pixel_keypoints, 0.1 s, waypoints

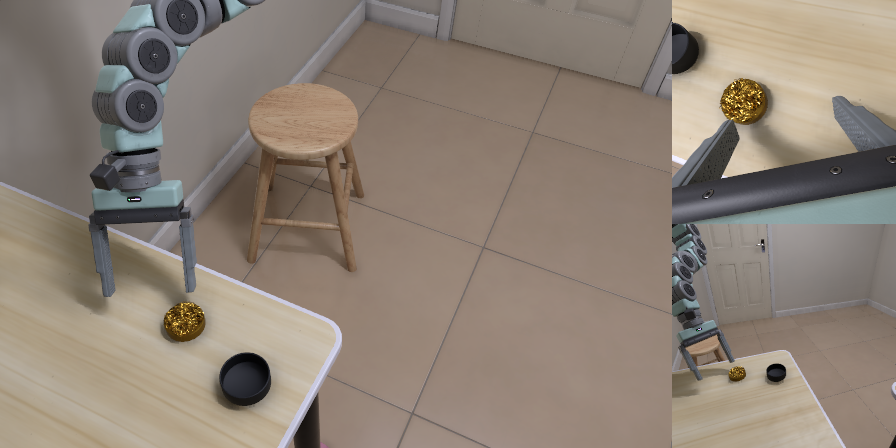R -264 85 901, 3 96 27, -100 5 -4, 103. Camera 779, 0 -66 -75

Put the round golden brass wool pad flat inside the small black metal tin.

R322479475368601476294606476
